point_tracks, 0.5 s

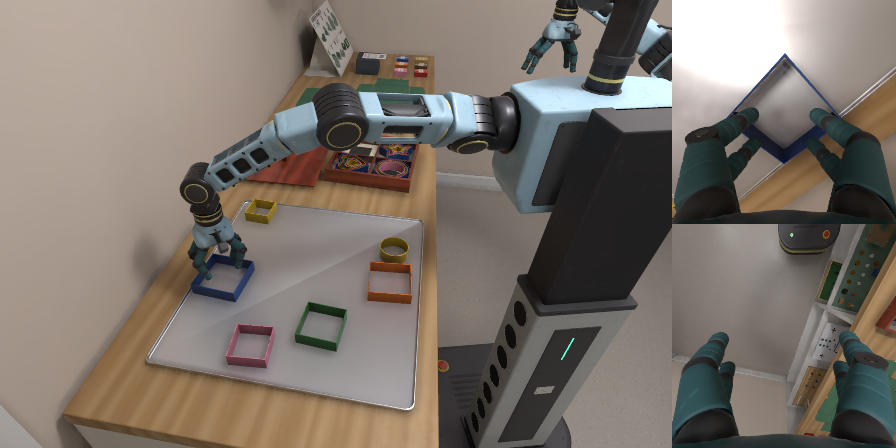R 641 -473 1265, 1 78 63, -100 6 -6, 112, tips 19 -66 131, 19 66 131, -19 66 131, -19 -66 131. L -266 93 970, 1 78 63, -87 32 -38, 52, tips 19 34 131, 19 -34 131, -19 -34 131, -19 34 131. Base. Camera 1589, 0 -78 -63
0: (561.1, 22.8, 1.190)
1: (569.0, 65.0, 1.269)
2: (526.8, 66.5, 1.261)
3: (0.019, -0.066, 0.131)
4: (0.019, 0.066, 0.131)
5: (-0.019, 0.066, 0.131)
6: (-0.019, -0.066, 0.131)
10: (209.7, 222.7, 0.895)
11: (204.4, 268.8, 0.956)
12: (234.8, 257.8, 0.984)
13: (0.019, 0.034, 0.131)
14: (0.019, -0.034, 0.131)
15: (-0.019, -0.034, 0.131)
16: (-0.019, 0.034, 0.131)
base: (0.000, 0.000, 0.000)

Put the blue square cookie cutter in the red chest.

0: (561.2, 22.7, 1.190)
1: (569.0, 64.9, 1.269)
2: (526.8, 66.5, 1.261)
10: (211.3, 227.8, 0.902)
11: (205.5, 273.3, 0.963)
12: (235.7, 262.2, 0.992)
